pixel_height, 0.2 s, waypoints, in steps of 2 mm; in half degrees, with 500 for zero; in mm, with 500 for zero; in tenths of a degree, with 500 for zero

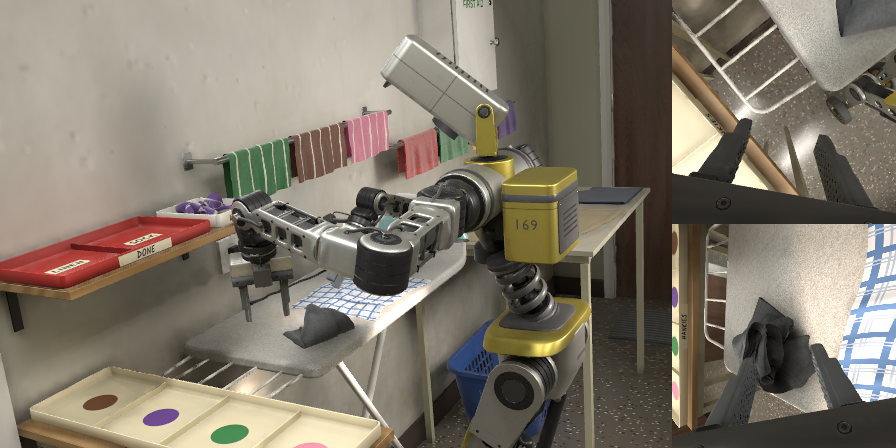R -58 538 1678, -50 75 -44, 13 56 82, 50. L -179 483 1352, -2 98 21, 99 -1 14, 60. Base. Camera 1513, -2 24 97, 99 10 0

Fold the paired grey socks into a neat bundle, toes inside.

R332283484488509494501 L266310515 B500500500
